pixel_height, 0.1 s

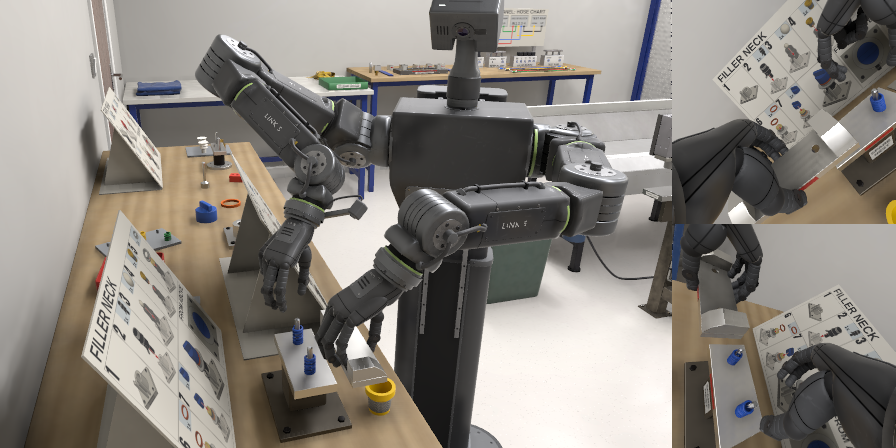R -65 447 780, 0 100 0, -55 -1 -84, 44, tips 13 11 105, 20 68 105, 5 68 105, -8 34 55, -18 33 50. L 26 447 644, -1 100 0, 96 1 30, 40, tips 13 -13 105, 18 -65 106, 4 -66 105, -10 -66 102, -23 -61 91. Base. Camera 618, 0 39 92, 100 -1 0

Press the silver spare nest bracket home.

R263267218500500500501t500499500i500500500m500500500r500500500l501500499 L325326172501499500485t501476494i500513498m499508498r500504499l500500500 B500500500
